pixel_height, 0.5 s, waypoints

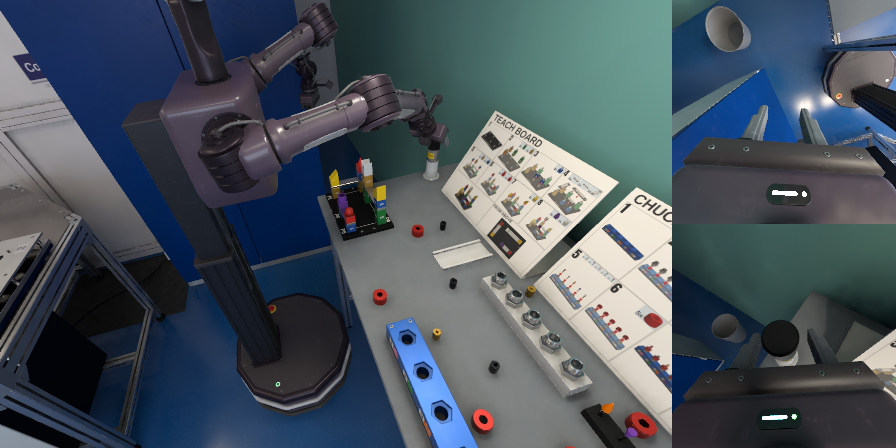R 292 562 1031, 44 71 55, 78 0 -62, 66. L -159 564 1326, -1 100 0, -22 0 -98, 46. Base. Camera 707, -7 66 75, 99 11 0

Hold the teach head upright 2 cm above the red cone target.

R435141136500500500499 L313119142 B500500500
